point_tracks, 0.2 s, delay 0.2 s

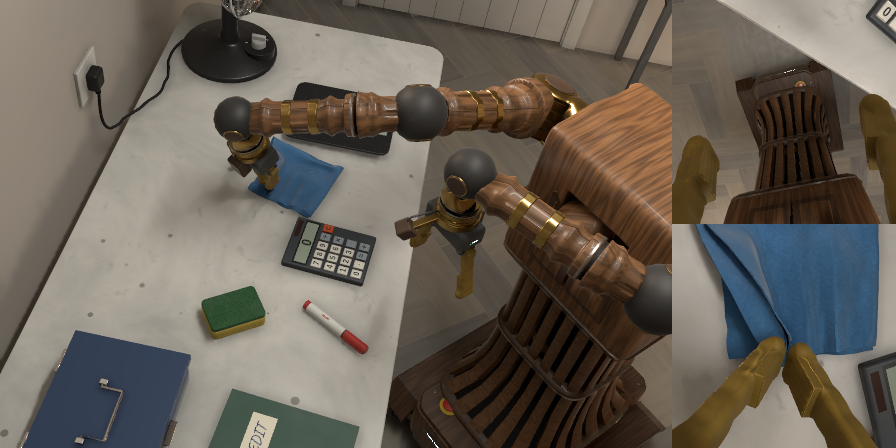R -126 -85 1575, 18 42 89, 72 56 -41, 1. L 165 63 1330, -9 63 77, -56 -67 48, 100. Camera 1965, 10 -63 -77
0: (249.6, 145.2, 1.469)
1: (263.3, 174.3, 1.580)
2: (271.2, 180.5, 1.571)
10: (455.8, 213.9, 1.238)
11: (416.9, 237.1, 1.359)
12: (464.7, 290.1, 1.301)

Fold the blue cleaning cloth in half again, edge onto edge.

0: (246.7, 148.4, 1.467)
1: (264.2, 174.2, 1.579)
2: (271.1, 180.5, 1.570)
10: (455.8, 214.0, 1.238)
11: (416.9, 237.3, 1.359)
12: (464.6, 290.3, 1.301)
